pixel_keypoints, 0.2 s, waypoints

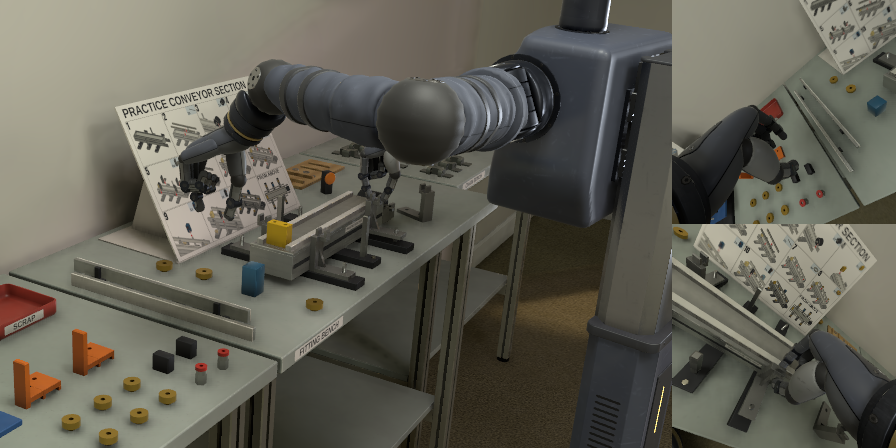R 79 -60 1925, -8 94 33, -88 -22 42, 9, tips 15 30 124, 15 61 125, 7 45 63, -10 43 56, -22 41 51. L -176 -25 1419, -7 94 34, 86 23 -45, 22, tips 15 -21 124, 15 -72 125, 6 -44 74, -10 -40 66, -22 -39 60. Base. Camera 684, 7 -94 -33

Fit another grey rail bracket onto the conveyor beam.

R545370501543459502534456500t501514496i502486495m500500500r500500500l500500500 L381353500389478501368468499t500500500i500500500m500500500r500500500l501500499 B500500500
